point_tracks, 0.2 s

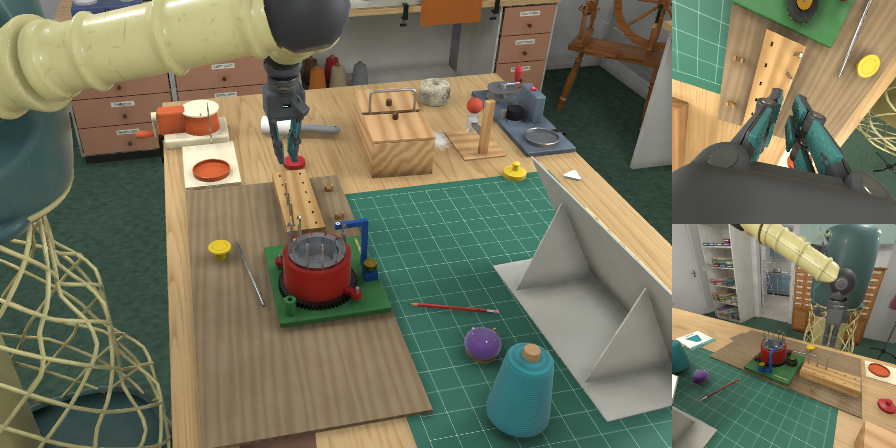R -108 -158 1460, -1 82 58, -96 15 -23, 16. Base. Camera 919, 0 -81 -58
0: (282.9, 98.2, 1.391)
1: (293.0, 148.6, 1.465)
2: (276.6, 150.7, 1.456)
base: (0.000, 0.000, 0.000)

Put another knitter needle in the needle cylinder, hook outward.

0: (282.6, 106.3, 1.428)
1: (292.9, 155.1, 1.501)
2: (276.8, 156.8, 1.494)
